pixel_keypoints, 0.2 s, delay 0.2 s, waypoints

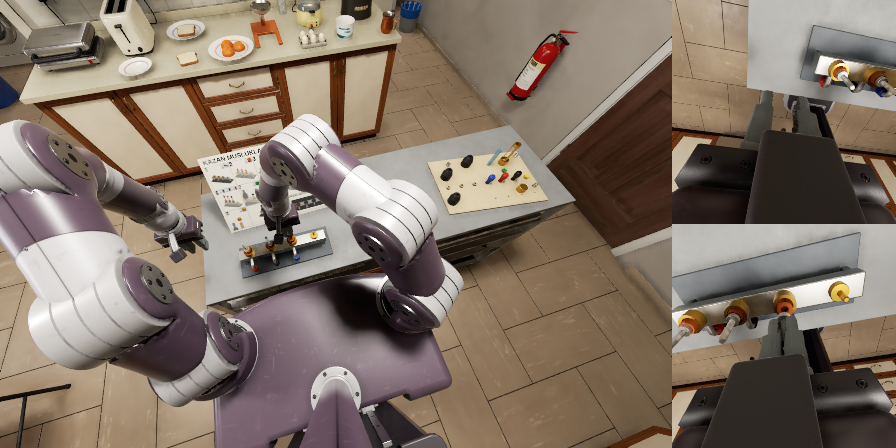R -157 25 814, 1 47 88, 96 -24 12, 7. L -396 64 718, 0 46 89, 96 -24 12, 26. Base. Camera 1714, 0 -46 -89

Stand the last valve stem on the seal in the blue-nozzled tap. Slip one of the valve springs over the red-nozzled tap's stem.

R445484507449512507454510506 L339504499371529500354535500 B500500500
